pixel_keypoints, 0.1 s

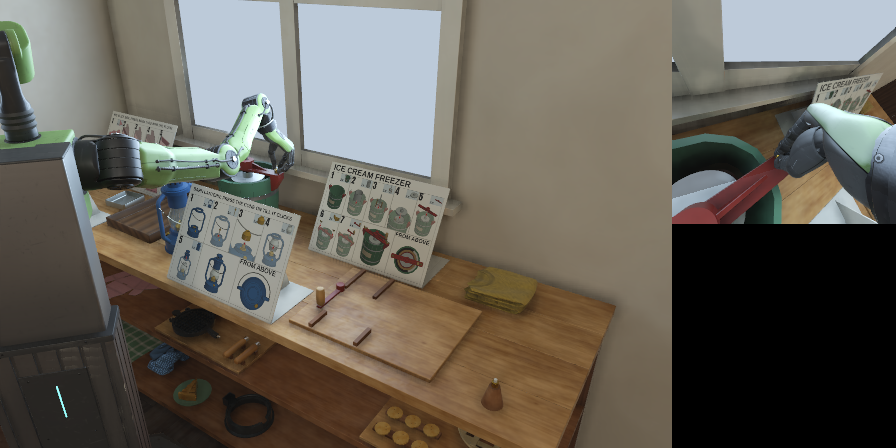R -192 -189 1845, -23 85 48, 97 18 15, 2, tips 15 37 124, 21 51 126, 3 58 124, -12 51 121. Base. Camera 918, -2 -89 -46

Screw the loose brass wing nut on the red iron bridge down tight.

R449364496439412500443414499t503536481i497476487m501493498r500497499
